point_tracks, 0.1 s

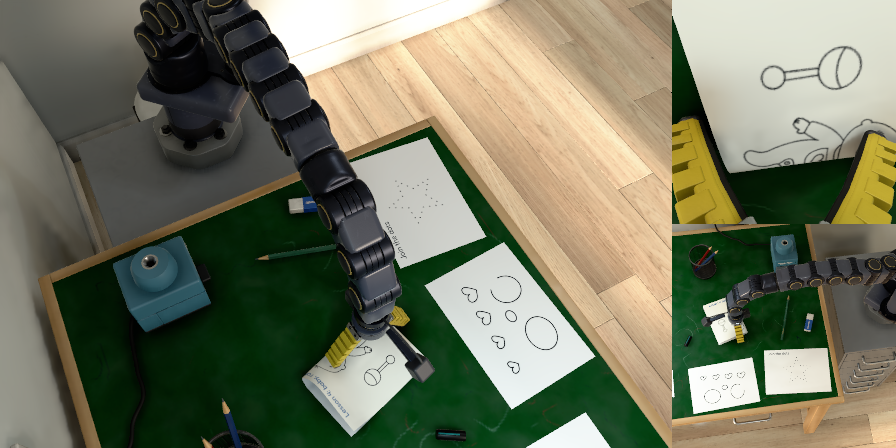R 45 163 868, 0 50 87, -84 46 -27, 78. Camera 843, 0 -50 -87
0: (371.2, 305.3, 0.764)
1: (395.1, 320.3, 0.881)
2: (337.9, 355.7, 0.855)

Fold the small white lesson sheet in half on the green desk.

0: (370.5, 305.7, 0.764)
1: (394.3, 320.5, 0.880)
2: (337.9, 355.6, 0.855)
